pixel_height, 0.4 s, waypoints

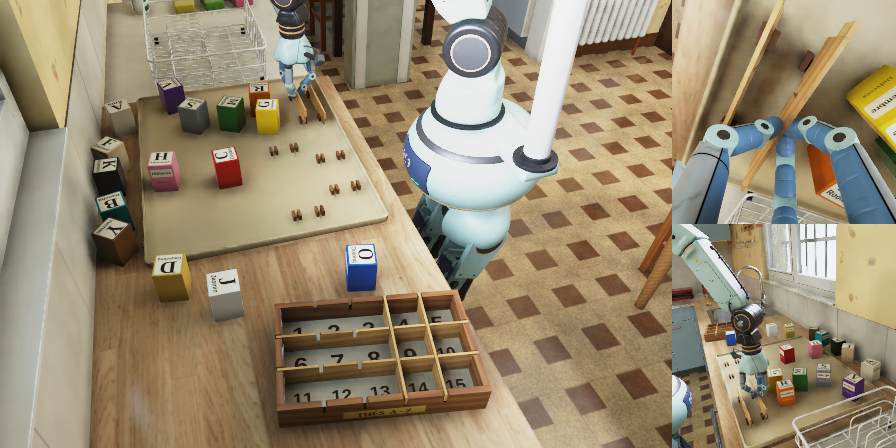R -101 704 1245, 0 100 0, -96 0 -28, 0, tips 0 -9 146, 5 4 145, -5 4 145. Base. Camera 764, 0 68 73, 100 0 0

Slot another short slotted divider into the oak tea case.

R294086108500501500535t500527481i470481471m531481470 B500500500
